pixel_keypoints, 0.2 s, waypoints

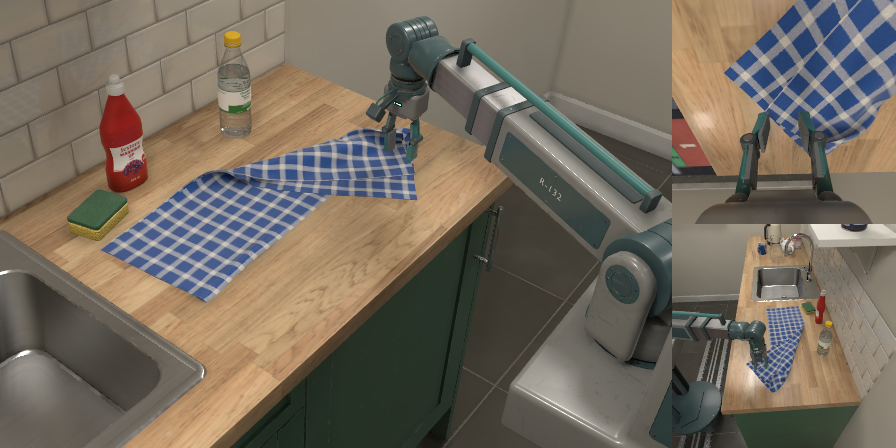R 123 -144 1622, -4 78 63, -79 -41 45, 37. Base. Camera 1124, 4 -78 -63

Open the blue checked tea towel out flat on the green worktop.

R571322514578410514553394513 B500500500
